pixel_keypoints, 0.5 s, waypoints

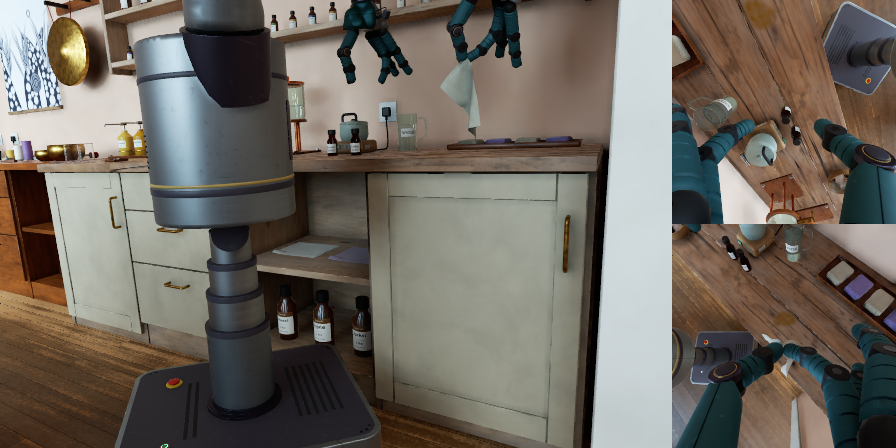R 369 -479 1295, -17 73 66, 96 -2 27, 0, tips 0 -15 233, 37 124 232, 0 11 234, -37 139 227. L 106 -510 1595, 6 98 20, -82 17 -55, 104, tips 0 68 232, 37 -160 210, 0 -65 234, -37 -164 207. Camera 992, -5 -98 -20

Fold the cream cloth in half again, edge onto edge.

R654192517633256516641257517t500531484i500500500m500457476r500504498 L528223500514277498545278502t500500500i500495495m500500500r500500500
